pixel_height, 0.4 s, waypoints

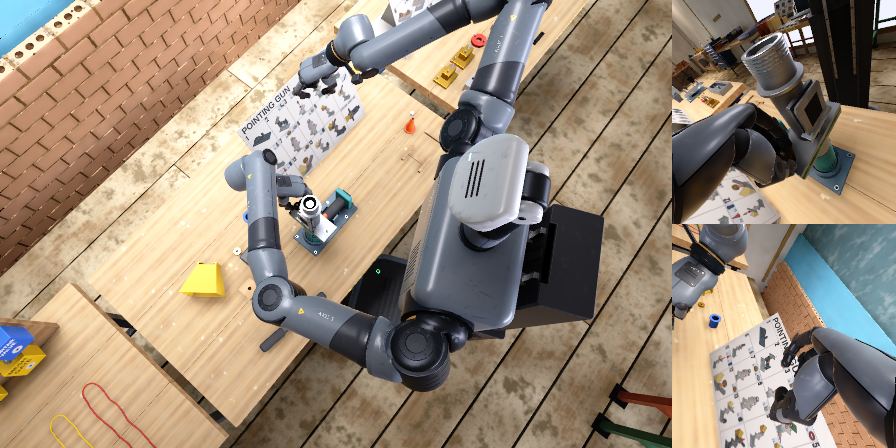R -55 969 665, 0 100 0, -100 0 -6, 16, tips 17 24 108, 26 68 109, 6 44 75, -13 40 66. L -113 1120 397, 5 99 -15, -96 0 -29, 15, tips 17 -32 123, 25 -65 124, 6 -63 124, -13 -41 58. Base. Camera 1302, 0 96 29, 100 0 0

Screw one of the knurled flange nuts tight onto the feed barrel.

R315093334500500500499t500500500i500500500m500500500r500500500 L296205183498485500503t500501500i500497500m500498500r500500500 B500500500
